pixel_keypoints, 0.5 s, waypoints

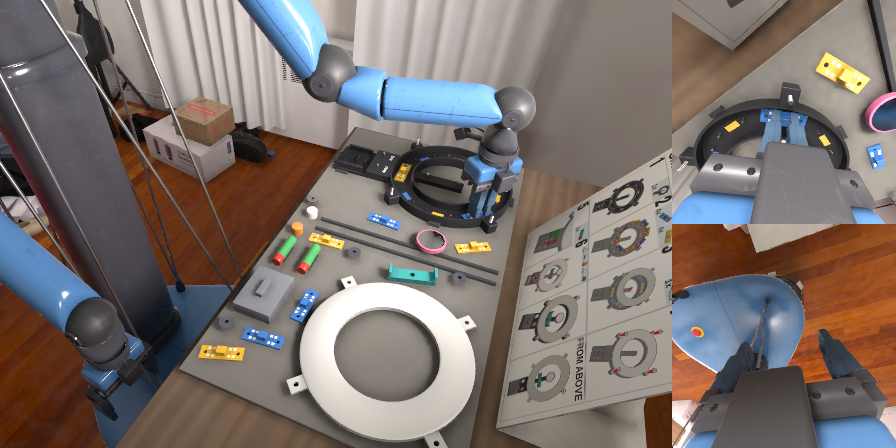R -393 317 872, -3 73 69, -47 60 -65, 94. L 288 -30 918, -3 73 68, -92 24 -30, 13. Base. Camera 1393, 3 -73 -69

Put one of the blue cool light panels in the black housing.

R276695500 L656405502631482499651473504 B500500500
